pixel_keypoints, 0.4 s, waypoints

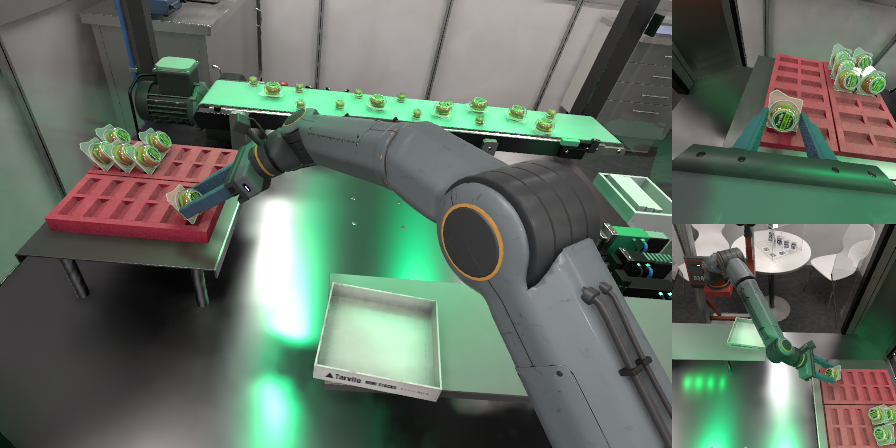R -281 -46 782, -86 38 35, 2 -64 77, 57. Camera 1398, 9 -77 -63

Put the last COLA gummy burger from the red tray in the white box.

R401395460347453464358421461
